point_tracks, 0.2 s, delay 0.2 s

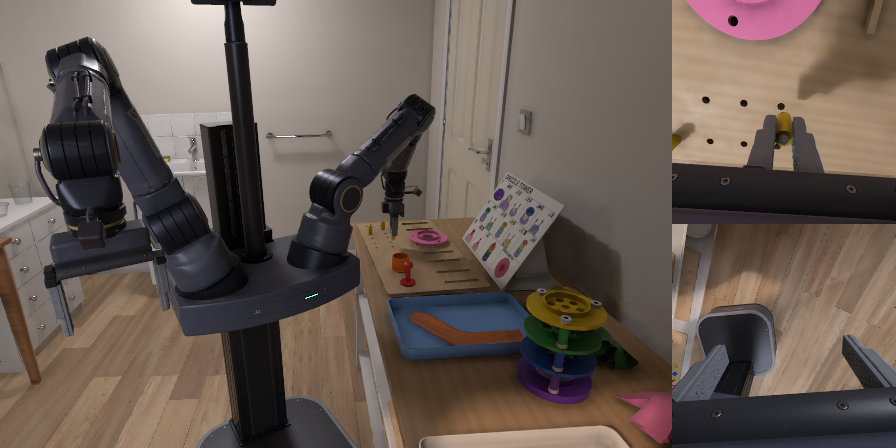R -300 122 603, 3 94 34, -87 19 -46, 110. L 212 28 1605, 2 94 34, 11 34 -94, 14. Base. Camera 1410, -3 -94 -34
0: (98.9, 229.8, 0.562)
1: (166.4, 298.6, 0.633)
2: (62.6, 325.3, 0.573)
10: (393.5, 199.2, 1.564)
11: (393.9, 232.2, 1.589)
12: (391.7, 228.9, 1.622)
base: (0.000, 0.000, 0.000)

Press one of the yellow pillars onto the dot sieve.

0: (98.7, 230.0, 0.562)
1: (166.3, 298.7, 0.633)
2: (62.6, 325.5, 0.573)
10: (404.0, 193.0, 1.472)
11: (403.7, 227.4, 1.503)
12: (402.3, 225.4, 1.522)
